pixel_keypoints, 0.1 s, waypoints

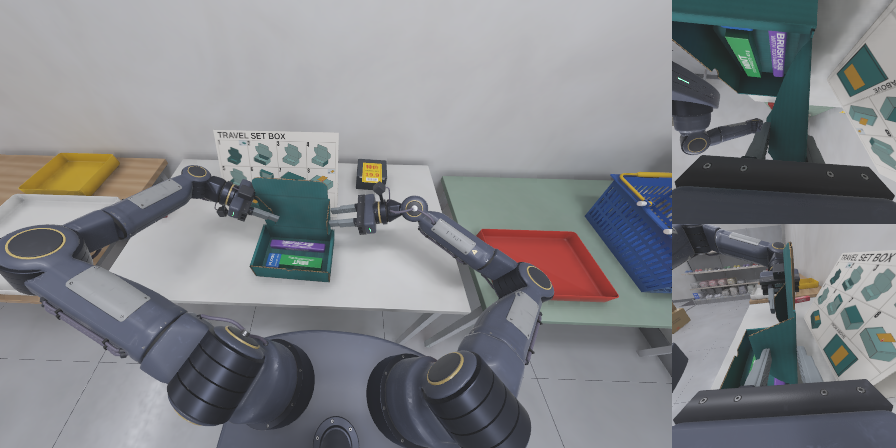R -5 -21 693, -96 9 28, 10 -80 59, 36. L -177 -36 699, 89 34 32, 9 -80 59, 37. Base. Camera 710, 0 -59 -80

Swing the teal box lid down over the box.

R540482500498498504500479496 L399456501442470500439489507 B500500500
